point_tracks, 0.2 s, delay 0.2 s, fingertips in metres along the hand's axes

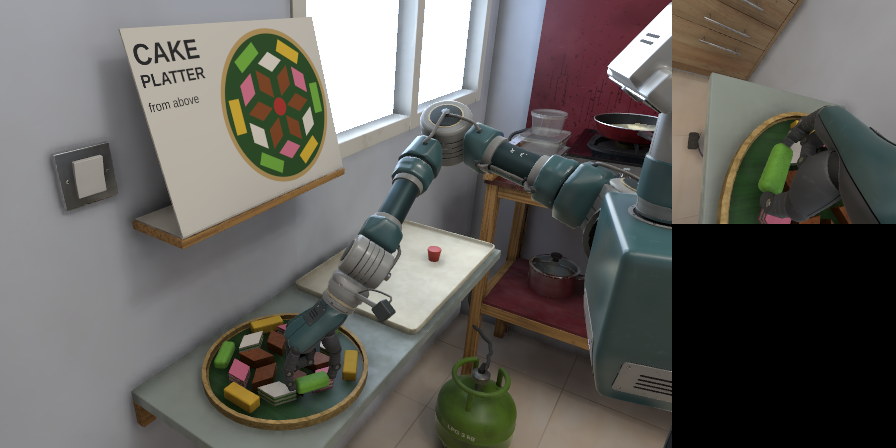R -42 262 871, 0 91 42, -92 16 -36, 37, tips 15 11 125, 15 82 126, 6 44 69, -10 41 61, -21 40 55. Base. Camera 666, 1 -91 -42
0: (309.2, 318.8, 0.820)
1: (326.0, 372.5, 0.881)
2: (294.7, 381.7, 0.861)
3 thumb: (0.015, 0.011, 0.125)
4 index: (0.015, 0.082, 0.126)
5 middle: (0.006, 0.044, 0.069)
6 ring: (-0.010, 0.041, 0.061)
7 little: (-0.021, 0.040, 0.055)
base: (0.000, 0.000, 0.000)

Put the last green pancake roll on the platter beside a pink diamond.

0: (307.0, 326.7, 0.816)
1: (322.8, 380.3, 0.877)
2: (292.5, 389.6, 0.856)
3 thumb: (0.014, 0.013, 0.124)
4 index: (0.015, 0.081, 0.125)
5 middle: (0.006, 0.044, 0.070)
6 ring: (-0.010, 0.040, 0.063)
7 little: (-0.021, 0.039, 0.057)
